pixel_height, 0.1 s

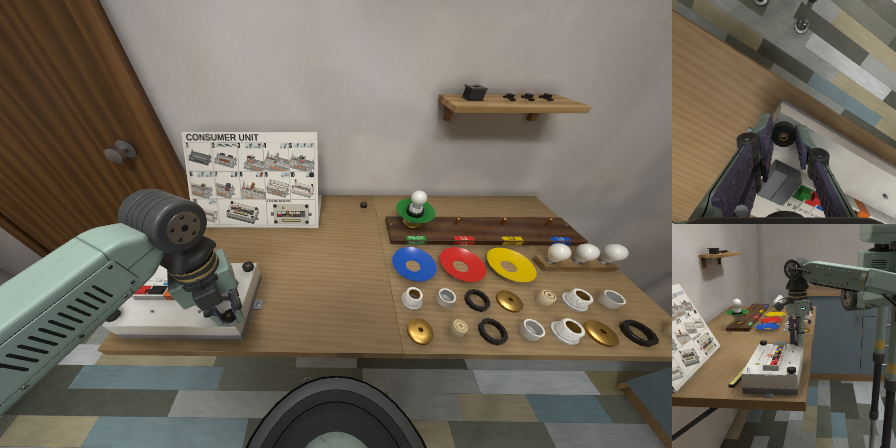R -217 432 213, 0 100 0, -86 0 -51, 24. Base. Head 0 42. Camera 517, 0 67 74, 100 0 0

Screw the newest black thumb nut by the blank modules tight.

R227312085500551500476 B500500500
